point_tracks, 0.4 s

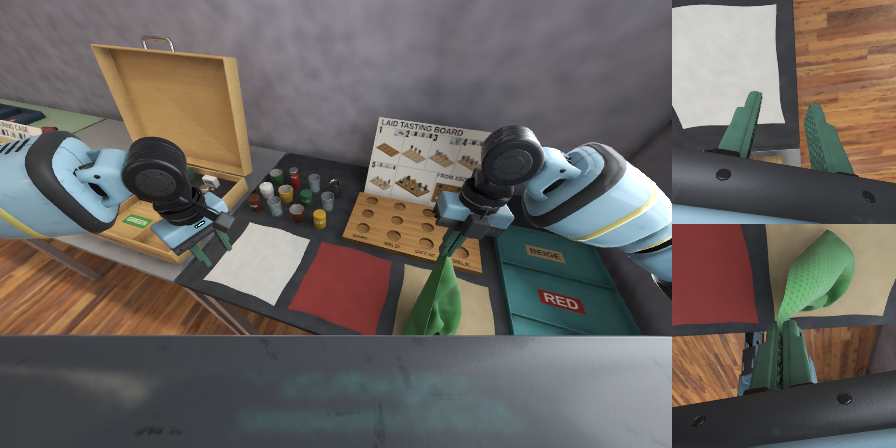R 231 52 467, -10 73 67, 98 20 -7, 2. L -254 61 474, 0 67 75, -59 60 -54, 39. Base. Head 0 49. Camera 1437, 0 -66 -75
0: (476.2, 202.5, 0.386)
1: (440.5, 247.0, 0.467)
2: (451.2, 249.2, 0.466)
10: (187.4, 211.9, 0.385)
11: (202.5, 261.4, 0.458)
12: (226.9, 242.7, 0.490)
base: (0.000, 0.000, 0.000)
head: (0.002, 0.851)

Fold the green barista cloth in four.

0: (460.5, 182.2, 0.352)
1: (424.3, 230.6, 0.440)
2: (434.0, 230.9, 0.442)
10: (187.2, 211.8, 0.385)
11: (202.4, 261.3, 0.458)
12: (226.8, 242.6, 0.490)
